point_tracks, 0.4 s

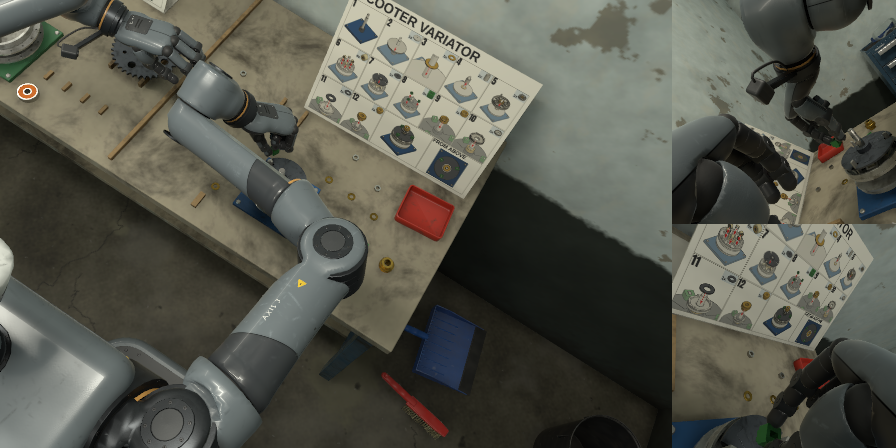R -116 -147 1092, -4 55 83, 95 -24 21, 2, tips 16 32 124, 24 58 125, 6 45 64, -14 43 57. L -290 -278 1073, 37 48 80, -89 -5 44, 31, tips 17 -23 123, 26 -70 124, 6 -71 125, -15 -71 121. Base. Camera 1106, 17 -38 -91
0: (271.4, 100.9, 0.992)
1: (269.1, 147.9, 1.090)
2: (280.4, 145.4, 1.094)
3: (0.016, 0.032, 0.124)
4: (0.024, 0.058, 0.125)
5: (0.006, 0.045, 0.064)
6: (-0.014, 0.043, 0.057)
10: (140.4, 27.9, 0.977)
11: (171.0, 76.5, 1.084)
12: (192.0, 74.7, 1.061)
13: (0.017, -0.023, 0.123)
14: (0.026, -0.070, 0.124)
15: (0.006, -0.071, 0.125)
16: (-0.015, -0.071, 0.121)
base: (0.000, 0.000, 0.000)

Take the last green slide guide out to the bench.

0: (294.6, 113.2, 0.976)
1: (293.8, 158.9, 1.076)
2: (303.0, 154.7, 1.081)
3: (0.019, 0.041, 0.121)
4: (0.023, 0.050, 0.122)
10: (140.6, 28.0, 0.977)
11: (171.3, 76.6, 1.084)
12: (192.1, 74.7, 1.061)
13: (0.017, -0.023, 0.124)
15: (0.006, -0.070, 0.125)
